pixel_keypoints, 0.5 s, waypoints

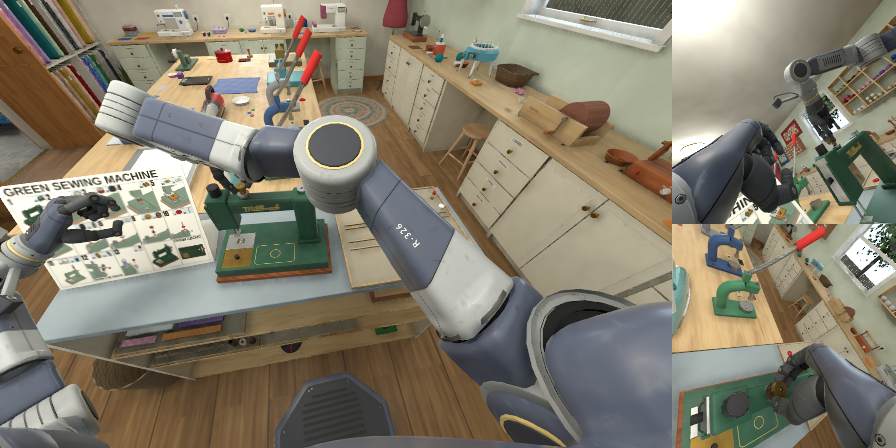R -230 -95 540, 0 64 76, 60 -61 52, 18, tips 15 27 124, 24 60 125, 6 60 126, -10 43 56, -22 42 51. L -451 -21 476, 68 -20 70, -29 81 51, 12, tips 17 -28 106, 17 -66 108, 6 -43 74, -10 -40 66, -21 -39 59. Base. Head -11 50. Camera 624, 0 -64 -77

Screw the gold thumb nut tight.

R385370499395449491413432507t500491500i500512500m500513500r500499502l501499500 L197501500t500500500i500500500m500499499r500500500l500500499 B500500500
